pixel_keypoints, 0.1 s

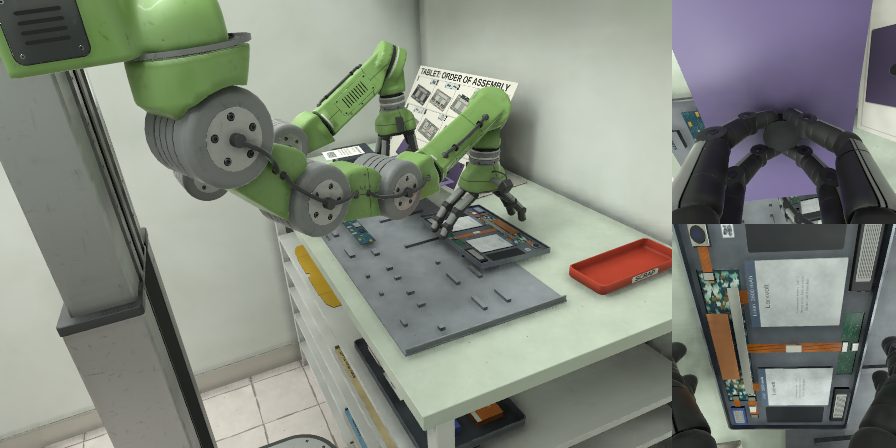R 308 7 1062, 5 90 43, -94 19 -28, 126, tips 18 -96 131, 18 97 132, -18 97 132, -18 -97 132. L 157 -136 1200, 17 90 41, 97 -23 11, 4, tips 21 6 144, 18 -14 143, -18 -7 146, -18 3 146. Base. Camera 540, -12 -89 -45

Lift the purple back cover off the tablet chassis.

R644429502t500499500i500500500m500501500r500500500 L557344500566414500559417500t497482490i500522489m500535478r500467478
